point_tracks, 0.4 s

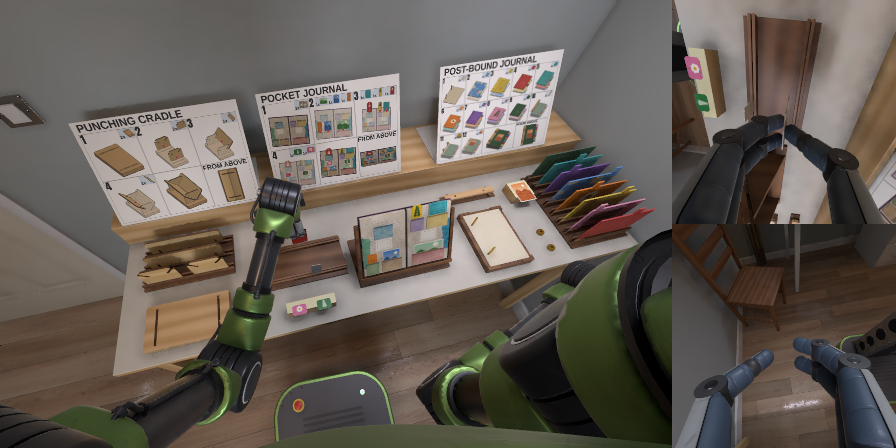R 589 318 633, 13 96 23, -99 15 -5, 21, tips 0 -20 145, 12 18 147, -12 18 146. L -108 17 843, 10 57 82, -24 -79 57, 0, tips 0 8 145, 12 -7 146, -12 -6 146. Base. Camera 1704, 0 -53 -85
0: (621.3, 324.1, 0.605)
1: (625.5, 373.1, 0.634)
2: (606.9, 376.5, 0.632)
3: (0.000, -0.020, 0.145)
4: (0.012, 0.018, 0.147)
5: (-0.012, 0.018, 0.146)
10: (286.4, 202.2, 0.745)
11: (295.8, 226.1, 0.849)
12: (297.0, 231.8, 0.838)
13: (0.000, 0.008, 0.145)
14: (0.012, -0.007, 0.146)
15: (-0.012, -0.006, 0.146)
base: (0.000, 0.000, 0.000)

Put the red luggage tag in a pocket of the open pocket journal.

0: (621.3, 324.1, 0.605)
1: (625.5, 373.1, 0.634)
2: (607.0, 376.5, 0.632)
3: (0.000, -0.020, 0.146)
4: (0.012, 0.019, 0.147)
5: (-0.012, 0.019, 0.146)
10: (303.8, 198.9, 0.694)
11: (311.4, 224.0, 0.799)
12: (312.9, 230.1, 0.788)
13: (0.000, 0.003, 0.143)
14: (0.012, -0.003, 0.145)
15: (-0.012, -0.002, 0.145)
